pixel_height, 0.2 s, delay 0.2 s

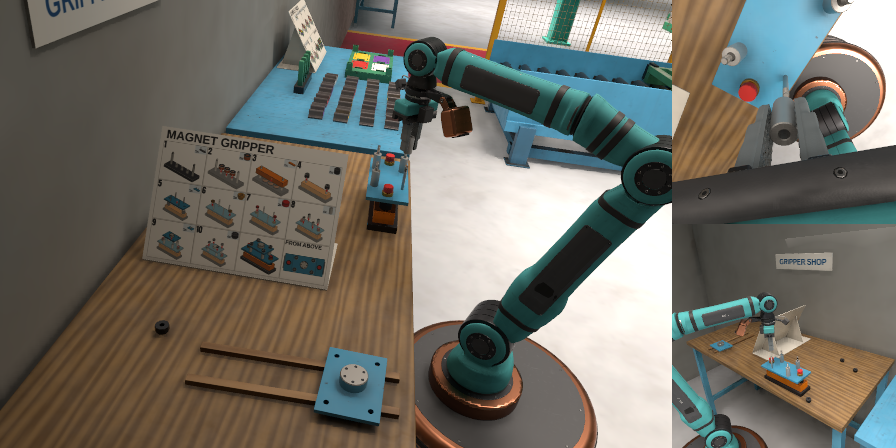R 245 523 1286, 0 100 0, 79 0 62, 21. Base. Camera 745, 6 52 85, 99 -11 0

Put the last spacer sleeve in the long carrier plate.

R407158185500500500479 B500500500
